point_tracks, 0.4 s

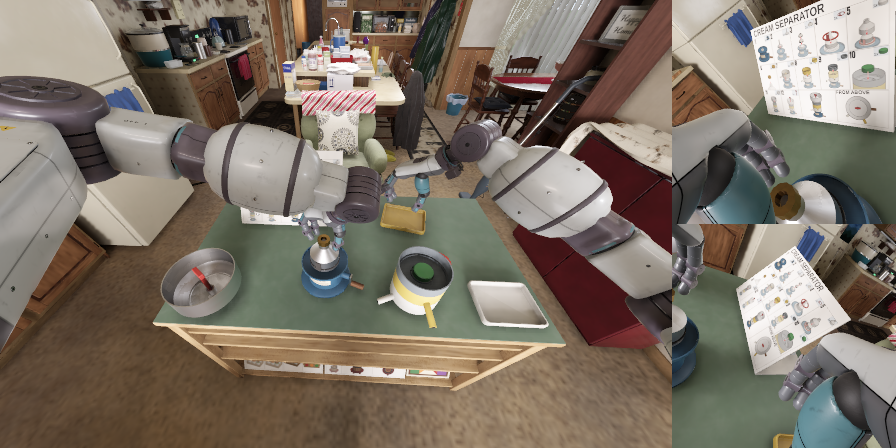R 210 -72 701, 0 71 71, -77 -46 45, 62, tips 21 17 153, 29 99 154, 6 99 154. L -32 41 637, 0 71 70, 77 45 -46, 60, tips 21 -18 153, 30 -98 154, 6 -98 155. Base. Head 0 45. Camera 1456, 0 -71 -71
0: (411.7, 166.1, 0.616)
1: (414.4, 205.6, 0.682)
2: (390.8, 194.9, 0.719)
3: (0.021, 0.017, 0.153)
4: (0.029, 0.099, 0.154)
5: (0.006, 0.099, 0.154)
10: (321.9, 205.1, 0.553)
11: (334.5, 244.4, 0.619)
12: (313.6, 230.9, 0.656)
13: (0.021, -0.018, 0.153)
14: (0.030, -0.098, 0.154)
15: (0.006, -0.098, 0.155)
base: (0.000, 0.000, 0.000)
head: (0.002, 0.784)

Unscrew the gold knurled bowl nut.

0: (411.9, 166.1, 0.616)
1: (414.5, 205.7, 0.682)
2: (390.9, 194.9, 0.719)
10: (321.9, 205.1, 0.553)
11: (329.9, 247.2, 0.612)
12: (317.6, 228.5, 0.662)
14: (0.030, -0.099, 0.154)
